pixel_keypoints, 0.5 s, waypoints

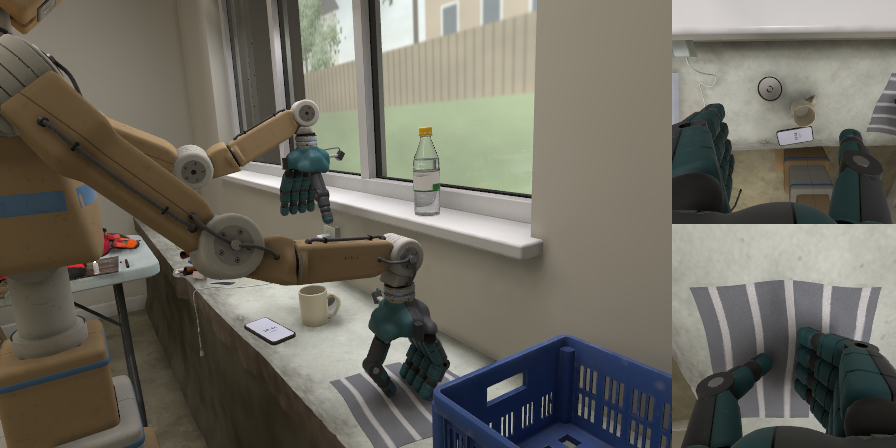R 134 316 936, 6 98 21, 94 -13 32, 32, tips 0 -30 180, 43 28 183, 14 28 183, -14 28 183, -43 28 183. L -70 -39 1312, 6 97 22, 49 16 -86, 156, tips 0 97 180, 43 -93 183, 14 -93 183, -14 -93 183, -43 -93 183. Camera 547, -6 -97 -22

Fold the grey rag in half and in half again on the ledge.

R560646504549733503575723505t500497502i500499501m500499501r500500500l500500500 L471415500489485500461472500
